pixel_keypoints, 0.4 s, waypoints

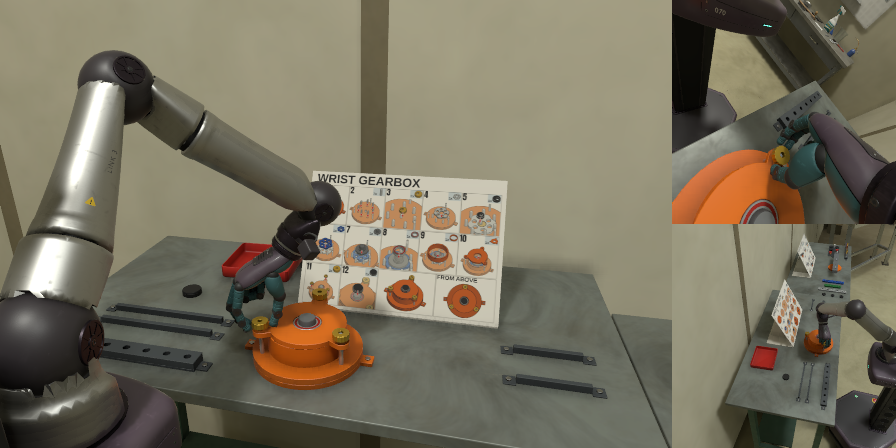R -135 172 934, 2 93 37, -99 7 -12, 31, tips 15 24 125, 24 70 126, 6 70 125, -10 40 63, -21 38 58. Base. Camera 586, -1 -93 -36

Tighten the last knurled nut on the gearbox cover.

R419550502430638506417646495t500504499i500492500m500495500r500500503l500501502 B500500500
